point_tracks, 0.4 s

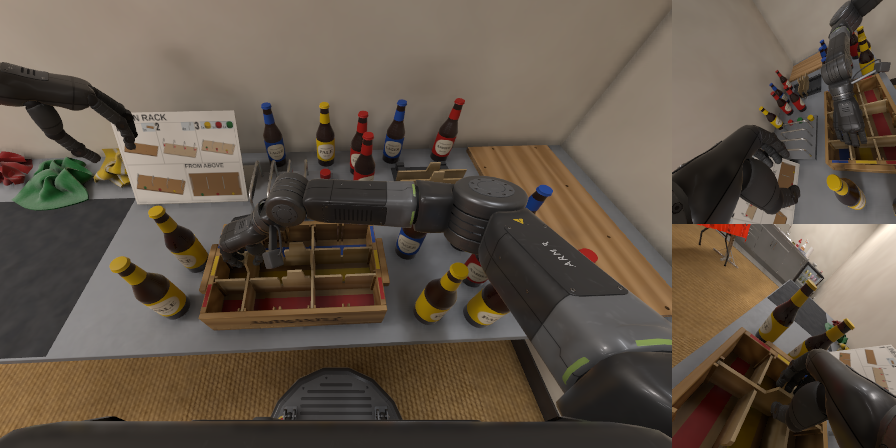R -197 82 585, -8 59 81, -100 -3 -7, 20, tips 15 29 124, 21 64 125, 4 64 125, -12 65 122, -28 67 109. L -378 -128 438, 7 57 82, -82 50 -28, 40, tips 15 -19 125, 21 -74 125, 4 -74 126, -13 -75 122, -28 -76 110. Base. Head 0 52. Camera 1415, 0 -61 -79
0: (233.9, 229.3, 0.488)
1: (255.7, 260.0, 0.586)
2: (237.4, 259.7, 0.583)
3: (0.015, 0.029, 0.124)
4: (0.021, 0.064, 0.125)
5: (0.004, 0.064, 0.125)
6: (-0.012, 0.065, 0.122)
7: (-0.028, 0.067, 0.109)
10: (36.7, 71.6, 0.340)
11: (89.5, 154.2, 0.430)
12: (127.5, 139.0, 0.446)
13: (0.015, -0.019, 0.125)
14: (0.021, -0.074, 0.125)
15: (0.004, -0.074, 0.126)
16: (-0.013, -0.075, 0.122)
17: (-0.028, -0.076, 0.110)
base: (0.000, 0.000, 0.000)
head: (0.001, 0.900)

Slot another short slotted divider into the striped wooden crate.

0: (229.8, 221.4, 0.469)
1: (253.0, 254.5, 0.567)
2: (234.1, 254.2, 0.564)
10: (36.7, 71.7, 0.340)
11: (89.3, 154.2, 0.430)
12: (127.5, 139.1, 0.447)
13: (0.015, -0.020, 0.125)
head: (-0.002, 0.900)
